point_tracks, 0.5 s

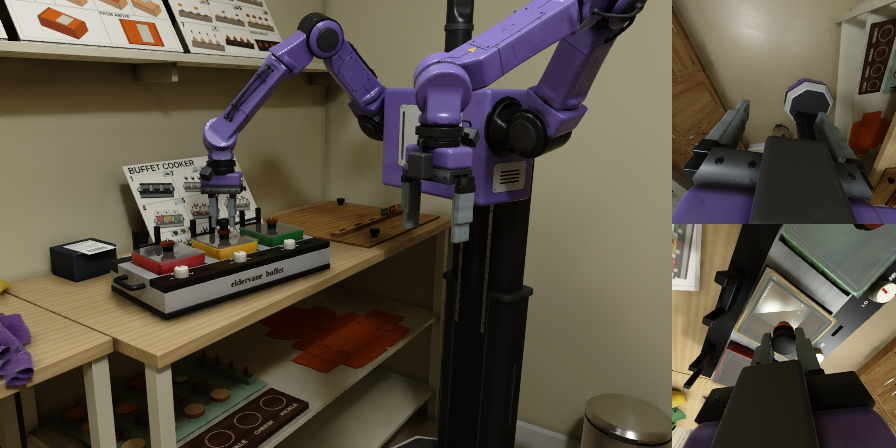R -278 -6 1365, -1 97 23, 100 1 0, 32. L 150 4 842, -1 97 24, -57 -20 80, 94. Base. Camera 472, 1 -97 -24
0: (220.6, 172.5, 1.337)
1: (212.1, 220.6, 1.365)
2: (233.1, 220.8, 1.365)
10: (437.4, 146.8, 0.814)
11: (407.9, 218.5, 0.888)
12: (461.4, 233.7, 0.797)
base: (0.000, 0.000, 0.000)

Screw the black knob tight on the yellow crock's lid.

0: (221.0, 172.6, 1.337)
1: (209.4, 220.7, 1.365)
2: (236.2, 220.8, 1.367)
10: (437.1, 146.8, 0.814)
11: (407.7, 218.5, 0.888)
12: (461.2, 233.7, 0.797)
